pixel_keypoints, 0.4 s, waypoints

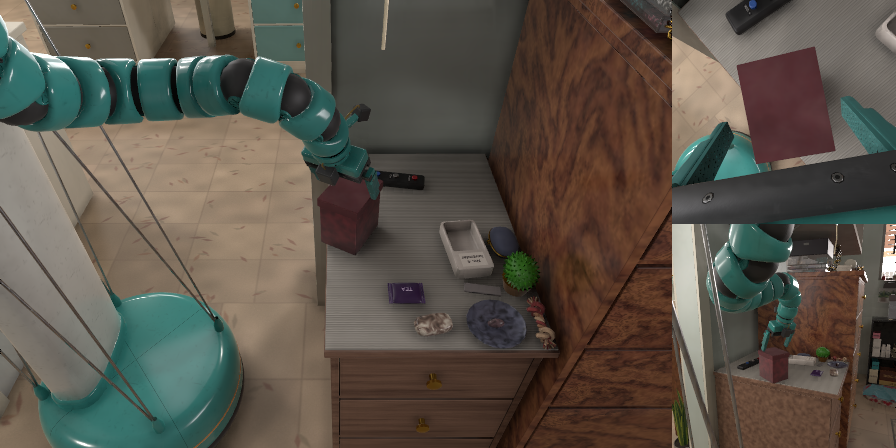R 21 -80 954, 22 38 90, 87 33 -35, 110. Camera 1406, -1 -73 -69

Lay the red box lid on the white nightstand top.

R496414529485434528541463529
